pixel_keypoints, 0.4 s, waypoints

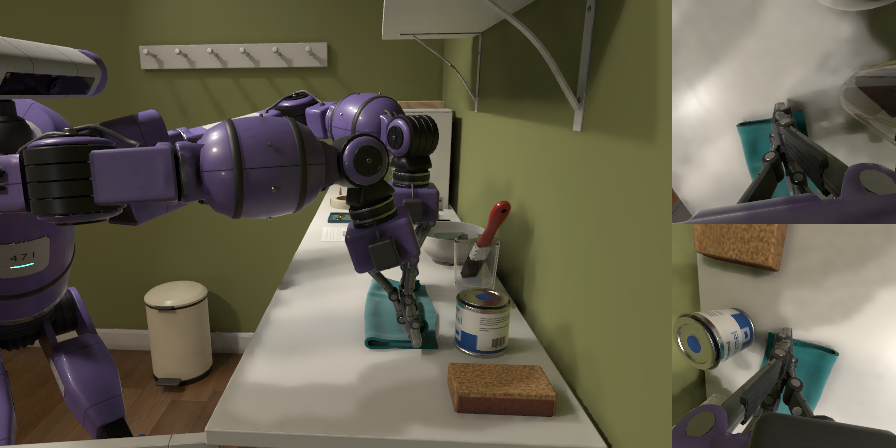R 107 145 709, 32 92 21, -94 30 16, 0. L 131 92 898, 1 97 25, 100 1 -8, 0. Camera 348, -1 -97 -25

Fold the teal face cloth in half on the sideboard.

R545535500585643498557655503 L571477501580574500557573502
